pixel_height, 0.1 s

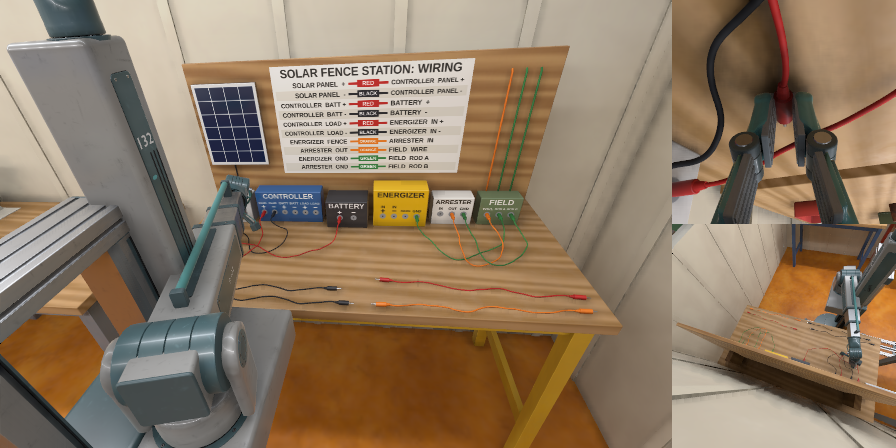R -410 651 952, -34 93 17, -44 0 -90, 11. Base. Camera 673, -3 54 84, 100 5 0

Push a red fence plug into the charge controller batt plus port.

R231226060500512500489 B500500500
